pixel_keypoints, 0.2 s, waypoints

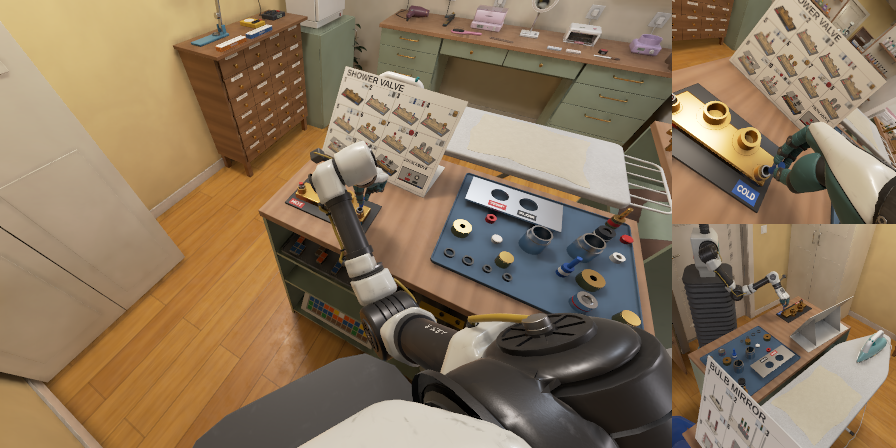R 72 -71 752, -1 64 77, 44 -69 58, 2, tips 15 39 125, 24 56 125, 6 57 126, -10 43 56, -22 42 51. Base. Head -25 50. Camera 643, 0 -63 -77

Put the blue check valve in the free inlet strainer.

R528408503523463506526458500t500512496i499495498m499492496r500499500l501500500 B500500500 E500500
